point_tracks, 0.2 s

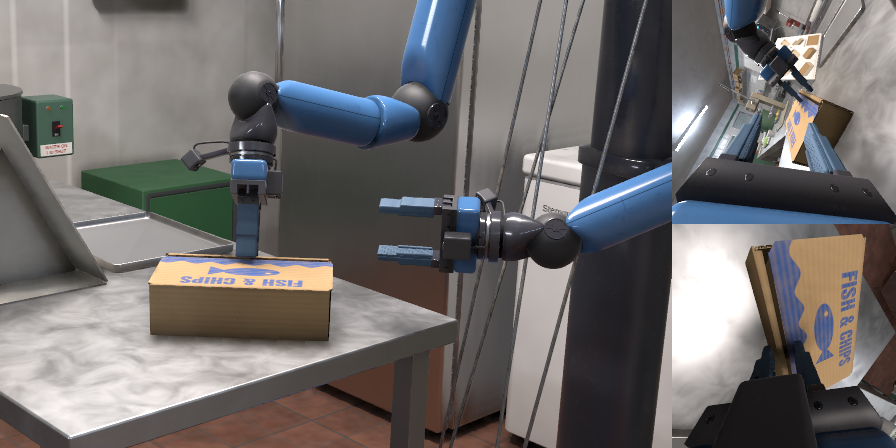R -126 37 1587, -3 99 -15, 2 -15 -99, 30. L 70 8 1528, -99 -7 12, -1 91 42, 60. Base. Camera 512, 4 -97 -25
0: (250.0, 166.4, 1.605)
1: (247.3, 251.5, 1.612)
2: (245.1, 247.2, 1.563)
10: (475.1, 234.7, 1.514)
11: (385.8, 254.9, 1.545)
12: (387.5, 202.1, 1.511)
base: (0.000, 0.000, 0.000)

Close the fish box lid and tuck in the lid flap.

0: (249.7, 174.2, 1.611)
1: (246.4, 259.0, 1.611)
2: (244.5, 254.2, 1.567)
10: (475.0, 234.8, 1.514)
11: (385.8, 255.0, 1.545)
12: (387.5, 202.2, 1.511)
